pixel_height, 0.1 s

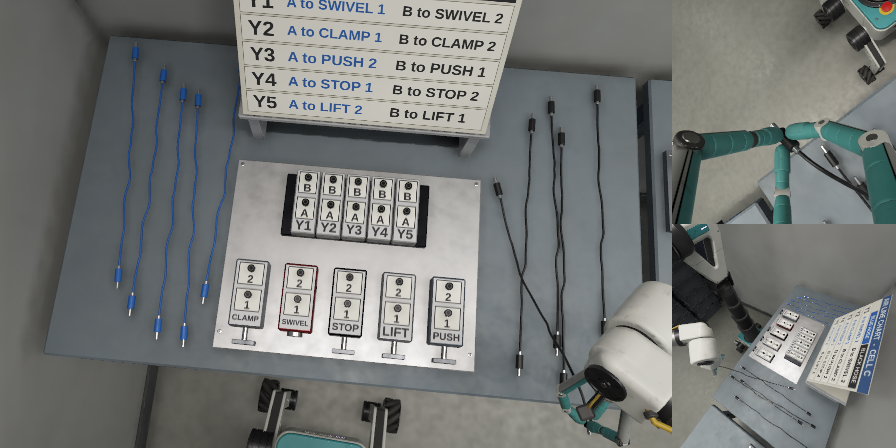R 378 939 -68, 8 91 -42, -20 42 88, 7, tips 0 -8 197, 10 3 198, -11 5 198. Base. Camera 1083, -1 97 24, 100 1 0

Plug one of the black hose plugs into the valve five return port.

R578396153507502500493t500501500i494499498m506498498 B500500500
